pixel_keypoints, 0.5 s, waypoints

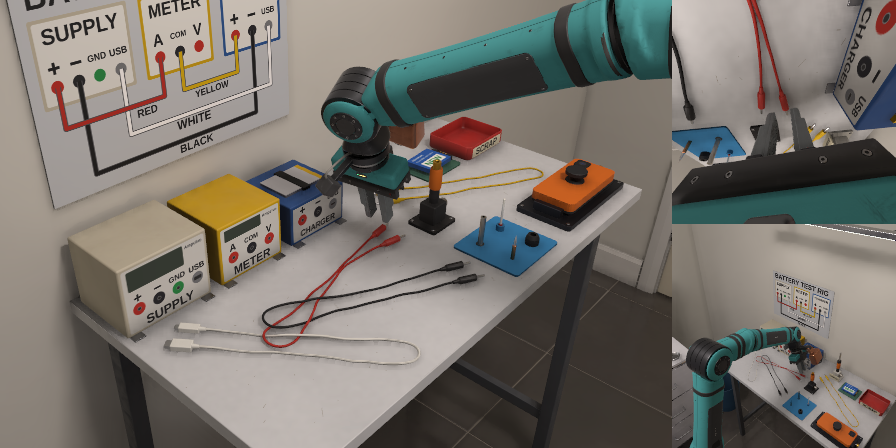R 69 -21 1179, 18 65 74, -84 -30 46, 20. Camera 658, 1 -85 -53

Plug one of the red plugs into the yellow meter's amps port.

R529430518551511516530499516
